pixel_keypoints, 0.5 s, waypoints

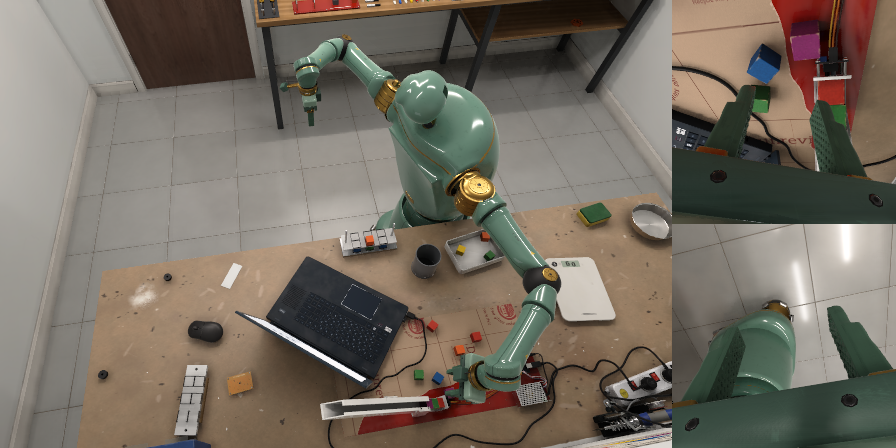R -100 -412 1579, 0 53 85, -17 -84 52, 68. L 313 431 1127, -33 44 84, -20 83 -52, 46. Base. Camera 2036, 0 -53 -85

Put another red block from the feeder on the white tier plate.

R471300500 L650741519618778494610739494 B500500500
